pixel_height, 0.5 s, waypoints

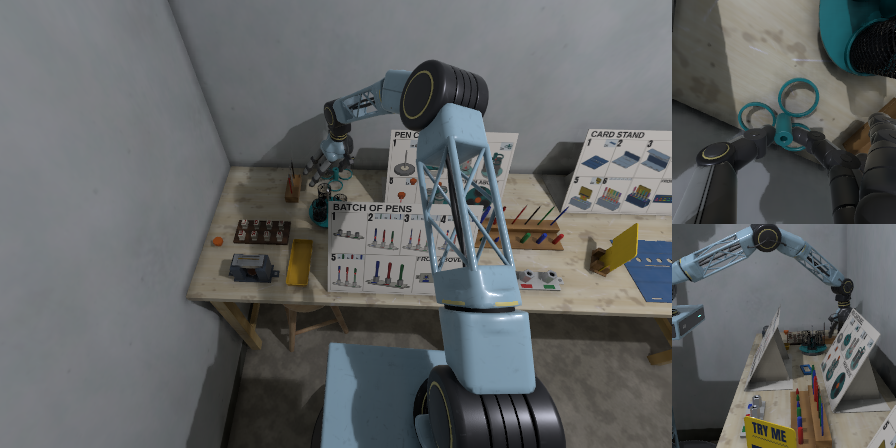R -2 833 872, -6 99 11, -90 0 -44, 17, tips 0 -22 175, 30 113 167, 0 18 177, -30 113 167. Camera 897, 0 81 59, 100 0 0

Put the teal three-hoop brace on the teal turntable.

R333153173500526499485t500510497i500486509m500484494r500485509
